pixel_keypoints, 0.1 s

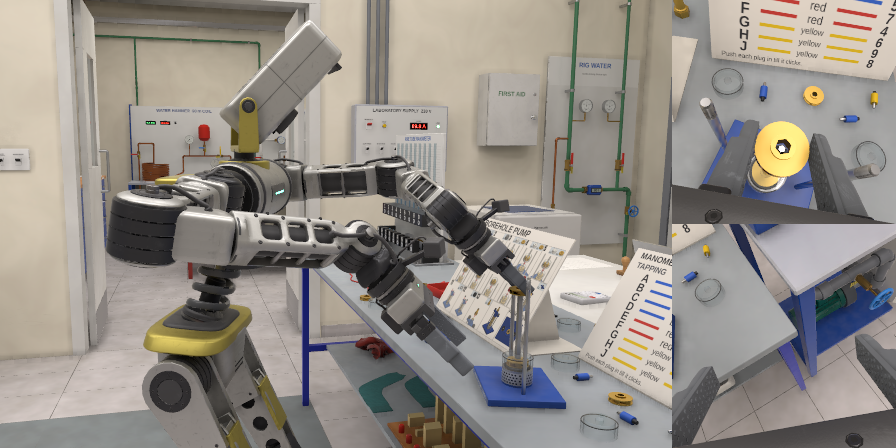R 175 179 850, 71 70 0, -13 13 -98, 110. L 353 117 1139, 71 68 17, 11 13 -98, 41. Base. Camera 476, 1 -99 -13

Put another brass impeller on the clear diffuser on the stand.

R562597500 L640545503687613507676603499
